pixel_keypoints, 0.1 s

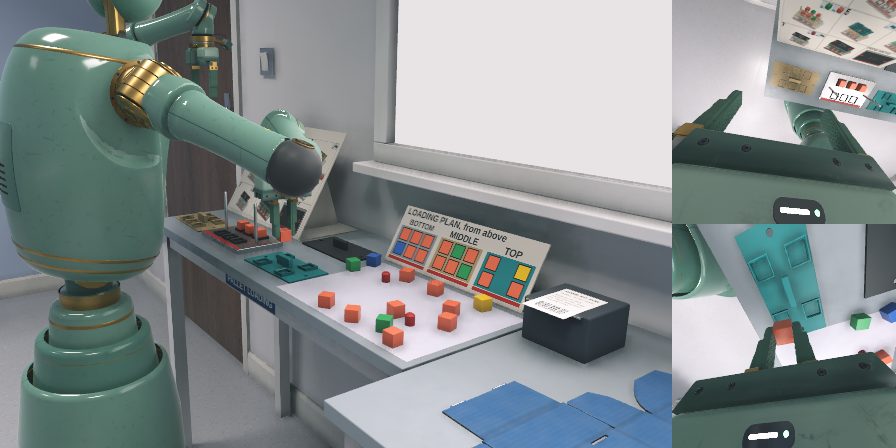R -111 14 1328, -1 97 25, 88 -11 47, 24. L -369 -370 1758, 0 97 25, 56 21 -80, 110. Base. Camera 441, 0 -97 -25

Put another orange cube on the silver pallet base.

R428420529421503530437499527 L367237500378304500360301500 B500500500
